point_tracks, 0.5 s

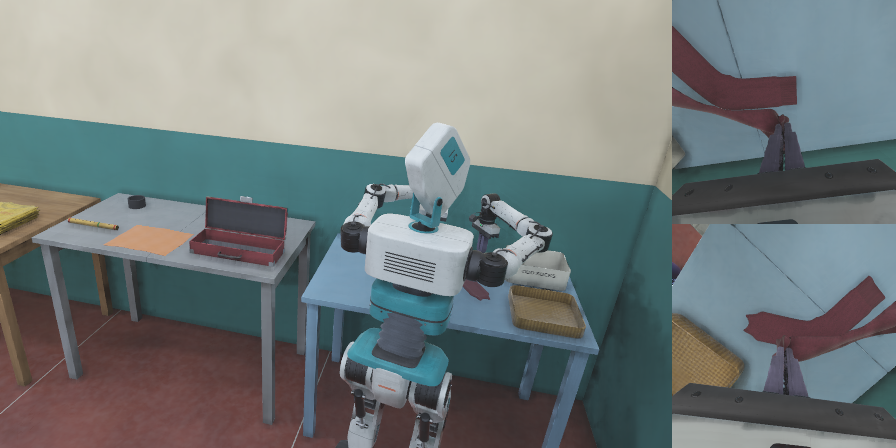R 625 142 2103, -5 91 40, -33 -40 86, 3. L 435 62 2258, 1 80 60, -97 -14 20, 4. Base. Camera 1895, 5 -91 -40
0: (483.8, 230.7, 2.054)
1: (480.4, 257.0, 2.093)
2: (477.3, 254.6, 2.112)
10: (431.1, 215.6, 2.186)
11: (425.6, 236.0, 2.260)
12: (430.8, 236.8, 2.256)
base: (0.000, 0.000, 0.000)

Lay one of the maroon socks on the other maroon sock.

0: (483.3, 230.6, 2.054)
1: (479.8, 256.7, 2.093)
2: (477.1, 254.6, 2.111)
10: (430.5, 215.4, 2.184)
11: (425.3, 235.8, 2.258)
12: (429.9, 236.4, 2.254)
base: (0.029, -0.001, -0.064)
